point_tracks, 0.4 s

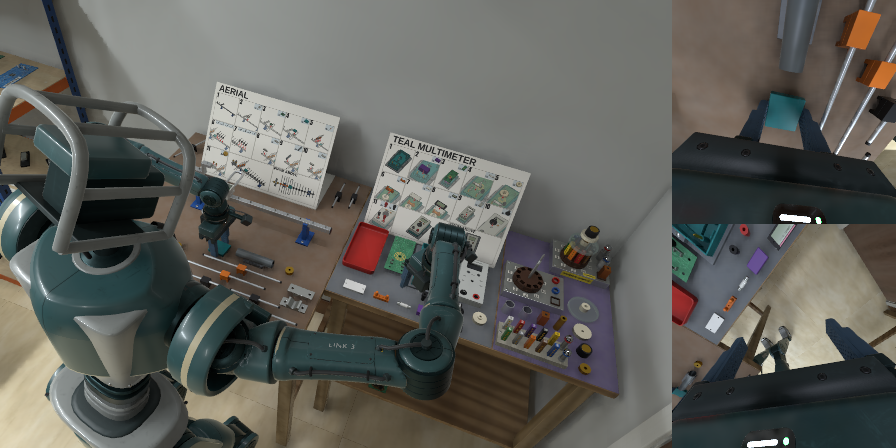R 199 177 1091, -11 70 71, 58 62 -52, 110. L -334 64 1354, -11 70 71, -39 62 -68, 44. Base. Camera 1056, 11 -70 -71
0: (434.8, 266.7, 1.006)
1: (402.6, 280.3, 1.125)
2: (440.8, 320.0, 1.057)
10: (216.0, 215.8, 1.269)
11: (212.5, 252.8, 1.332)
12: (225.0, 238.2, 1.375)
base: (0.000, 0.000, 0.000)

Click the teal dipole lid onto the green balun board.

10: (215.8, 215.0, 1.266)
11: (213.5, 250.7, 1.333)
12: (223.8, 238.8, 1.369)
